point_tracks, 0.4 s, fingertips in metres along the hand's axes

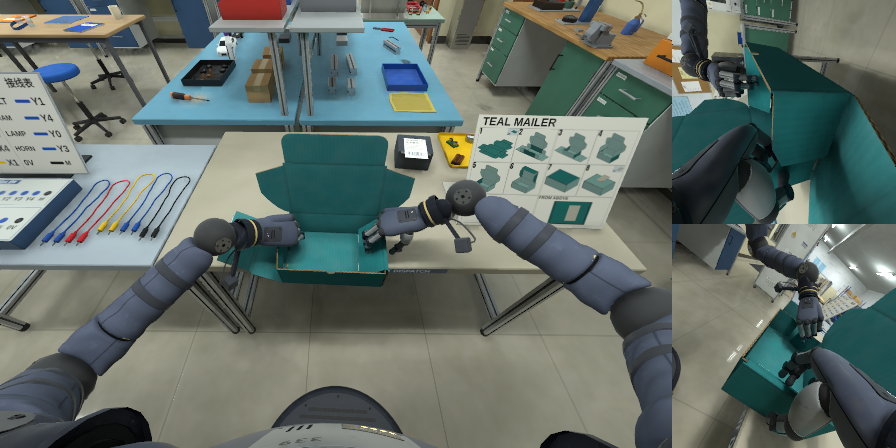R 113 61 630, -22 61 76, -97 -17 -15, 45, tips 15 17 125, 23 80 125, 6 75 125, -10 40 66, -21 39 60. L -122 21 680, 4 -13 99, -100 -6 3, 0, tips 17 -37 106, 19 -50 108, 6 -45 63, -10 -43 56, -22 -42 51. Base. Head 2 50. Camera 586, 0 -64 -77
0: (400.9, 217.4, 0.539)
1: (392.8, 249.7, 0.635)
2: (367.9, 245.7, 0.625)
3 thumb: (0.015, 0.017, 0.125)
4 index: (0.023, 0.080, 0.125)
5 middle: (0.006, 0.075, 0.125)
6 ring: (-0.010, 0.040, 0.066)
7 little: (-0.021, 0.039, 0.060)
10: (277.8, 239.5, 0.561)
11: (285.8, 230.5, 0.680)
12: (293.2, 231.0, 0.680)
13 thumb: (0.017, -0.037, 0.106)
14 index: (0.019, -0.050, 0.108)
15 middle: (0.006, -0.045, 0.063)
16 ring: (-0.010, -0.043, 0.056)
17 little: (-0.022, -0.042, 0.051)
base: (0.000, 0.000, 0.000)
head: (0.043, 0.881)

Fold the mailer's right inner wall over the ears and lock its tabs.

0: (380.6, 216.8, 0.538)
1: (391.0, 248.3, 0.627)
2: (365.0, 248.6, 0.633)
3 thumb: (0.015, 0.017, 0.124)
4 index: (0.023, 0.076, 0.125)
5 middle: (0.006, 0.076, 0.125)
6 ring: (-0.010, 0.040, 0.065)
7 little: (-0.022, 0.039, 0.059)
10: (278.2, 239.9, 0.564)
11: (285.9, 231.0, 0.684)
12: (293.3, 231.5, 0.683)
13 thumb: (0.019, -0.058, 0.090)
14 index: (0.024, -0.031, 0.092)
16 ring: (-0.011, -0.043, 0.055)
